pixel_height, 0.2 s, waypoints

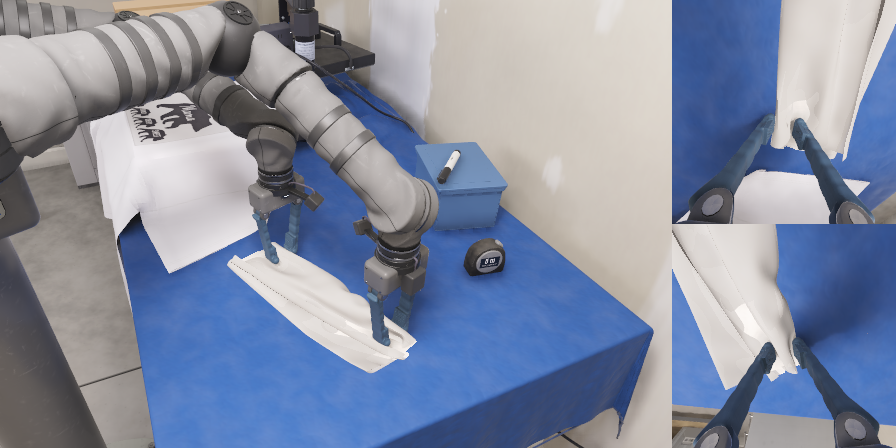R 95 646 592, 0 100 0, 74 0 67, 28. L -106 647 801, 0 100 0, -75 0 -67, 28. Camera 664, 0 59 81, 100 -1 0

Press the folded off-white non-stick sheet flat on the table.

R389329017500500500525 L280250017500500500501
